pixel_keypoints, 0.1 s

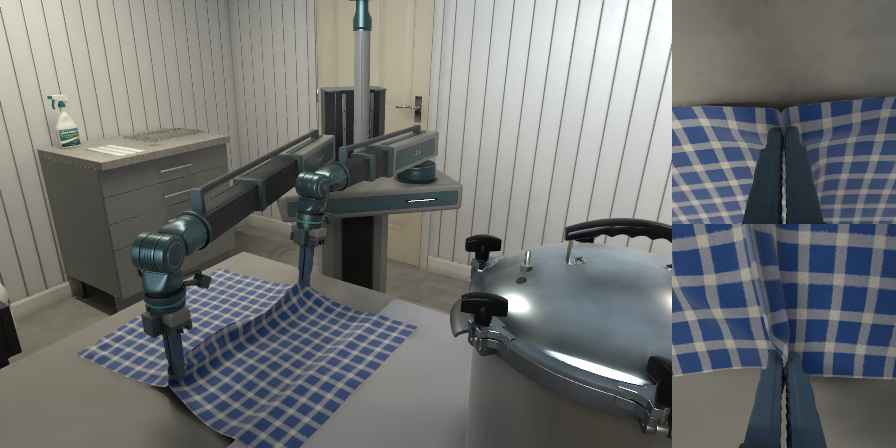R -290 270 869, 1 93 36, 77 22 -60, 3. L -80 141 1191, -10 98 18, 85 18 -50, 2. Camera 597, -1 -94 -35

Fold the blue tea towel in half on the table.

R333631499337712501346722497 L472510499470582501465579498
